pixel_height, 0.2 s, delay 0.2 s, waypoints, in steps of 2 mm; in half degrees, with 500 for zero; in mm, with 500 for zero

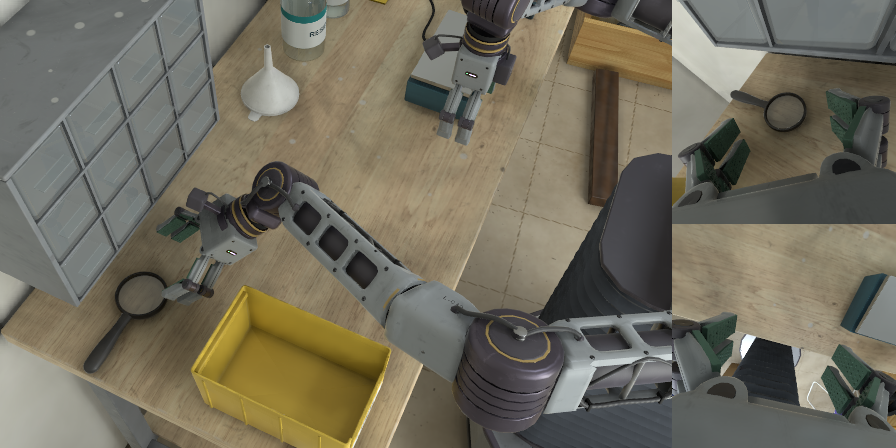R 238 844 789, 0 100 0, 42 0 91, 112. L -219 963 566, -77 62 -17, -21 1 98, 104. Camera 1920, 3 83 56, 100 -4 0

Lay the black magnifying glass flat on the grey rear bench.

R464112538 L169266476501500500501
